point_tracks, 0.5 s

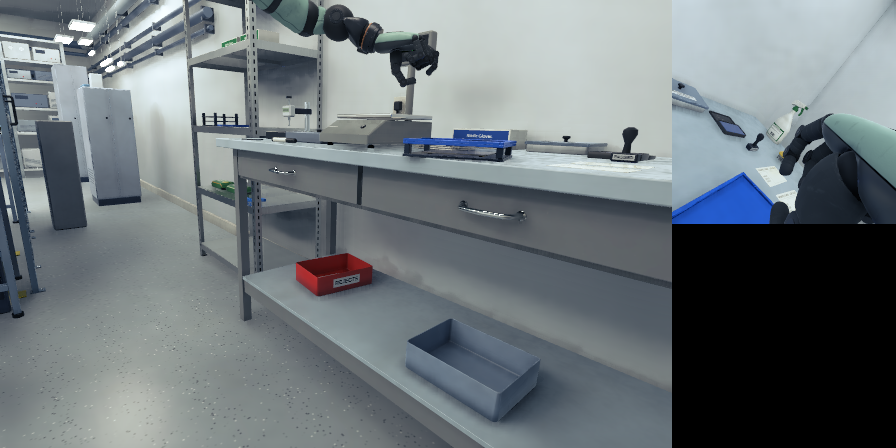R 203 -336 875, 47 88 11, 86 -42 -31, 14, tips 16 26 109, 23 66 110, 5 44 74, -11 40 66, -27 38 59. Base. Camera 715, 2 -97 -25
0: (398.9, 30.8, 0.861)
1: (415.3, 82.7, 0.880)
2: (428.8, 74.9, 0.869)
3: (0.016, 0.026, 0.109)
4: (0.023, 0.066, 0.110)
5: (0.005, 0.044, 0.074)
6: (-0.011, 0.040, 0.066)
7: (-0.027, 0.038, 0.059)
base: (0.000, 0.000, 0.000)

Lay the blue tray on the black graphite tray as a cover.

done
